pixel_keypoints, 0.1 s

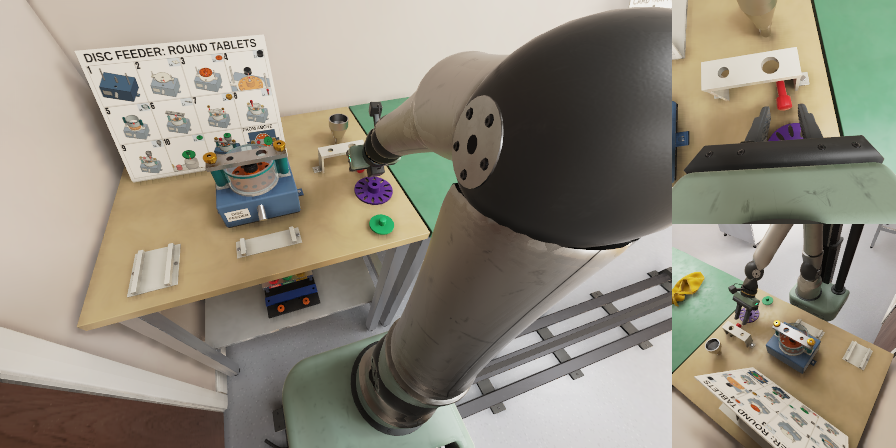R 71 -154 688, -14 2 99, 97 -18 14, 39. Base. Camera 485, 0 -62 -79

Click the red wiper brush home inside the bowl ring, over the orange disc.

R537396529514417525534412524 B500500500
